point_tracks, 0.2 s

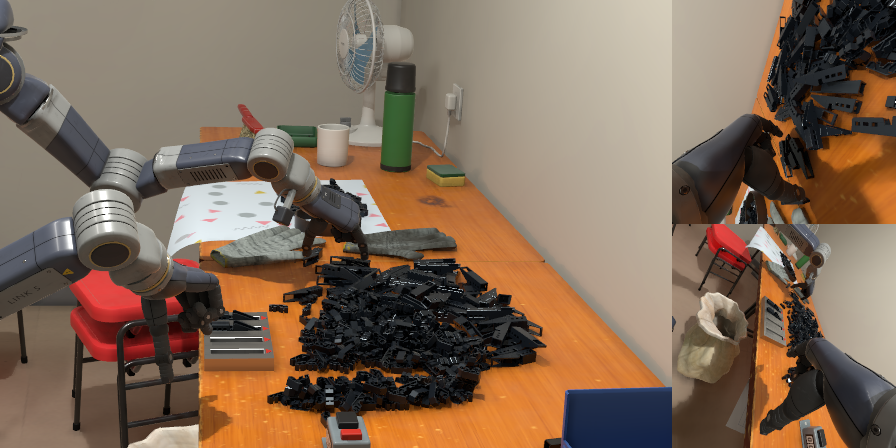R -183 154 1334, 21 92 34, 30 -39 87, 72, tips 15 -12 123, 16 105 124, 6 43 74, -9 40 67, -21 39 59. L 0 49 1894, -3 70 71, -100 -5 1, 59, tips 15 3 124, 15 -97 126, 7 -44 74, -10 -41 66, -22 -39 60. Base. Camera 1377, 4 -96 -28
0: (160.9, 259.4, 1.294)
1: (170.4, 366.5, 1.294)
2: (201.7, 330.1, 1.374)
3: (0.015, -0.012, 0.123)
4: (0.016, 0.105, 0.124)
5: (0.006, 0.043, 0.074)
6: (-0.009, 0.040, 0.067)
7: (-0.021, 0.039, 0.059)
10: (337.3, 202.3, 1.809)
11: (312.6, 250.0, 1.895)
12: (357.5, 252.5, 1.894)
13: (0.015, 0.003, 0.124)
14: (0.015, -0.097, 0.126)
15: (0.007, -0.044, 0.074)
16: (-0.010, -0.041, 0.066)
17: (-0.022, -0.039, 0.060)
base: (0.000, 0.000, 0.000)

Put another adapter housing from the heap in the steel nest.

0: (160.6, 259.4, 1.294)
1: (170.1, 366.5, 1.294)
2: (201.4, 330.1, 1.374)
4: (0.016, 0.106, 0.124)
10: (338.8, 205.1, 1.812)
11: (313.8, 252.1, 1.899)
12: (358.5, 254.1, 1.900)
14: (0.015, -0.097, 0.125)
15: (0.007, -0.043, 0.074)
17: (-0.021, -0.039, 0.059)
